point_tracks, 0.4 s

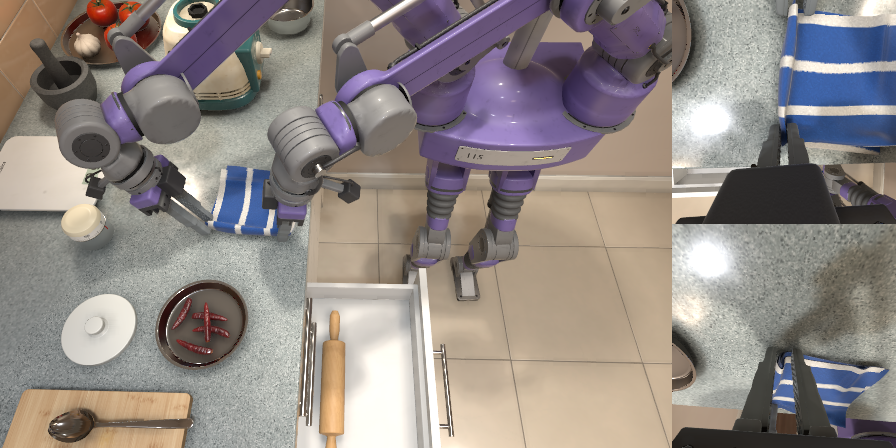R -227 -3 749, 39 48 79, 2 -86 51, 16. L -90 12 738, -21 46 86, -5 -89 46, 7. Camera 1090, -2 -51 -86
0: (152.6, 183.1, 0.654)
1: (201.1, 230.5, 0.740)
2: (204.7, 212.5, 0.758)
10: (290.4, 193.5, 0.634)
11: (281.8, 222.9, 0.744)
12: (281.6, 237.2, 0.732)

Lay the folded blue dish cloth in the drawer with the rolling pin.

0: (159.5, 183.2, 0.652)
1: (206.9, 228.9, 0.740)
2: (209.7, 214.8, 0.754)
10: (290.0, 195.4, 0.638)
11: (281.5, 224.4, 0.748)
12: (281.4, 239.0, 0.735)
